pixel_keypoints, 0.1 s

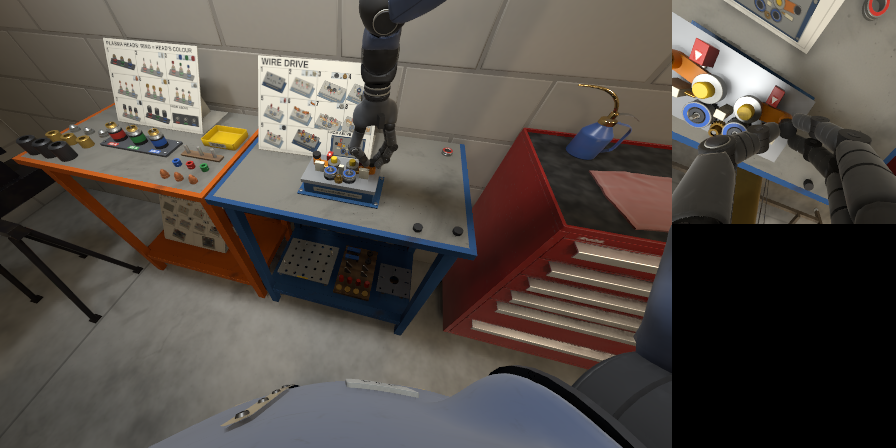R 103 -186 704, 5 63 77, 97 -20 10, 12, tips 0 -17 176, 15 20 178, -15 16 177. Base. Camera 536, 0 -63 -77

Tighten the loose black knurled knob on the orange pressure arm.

R537343502531403503538402500t500512495i500488496m500491497 B500500500
